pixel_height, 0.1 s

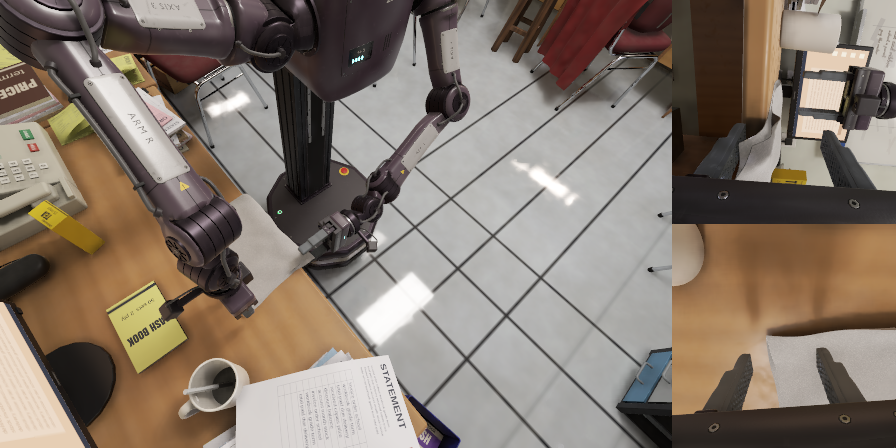R -163 651 169, -1 100 0, -70 -1 71, 60. L -33 694 288, -75 0 -66, 0 -100 0, 70. Camera 712, 5 88 48, 100 -6 0

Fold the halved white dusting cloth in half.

R239299054 L304255018499500499460
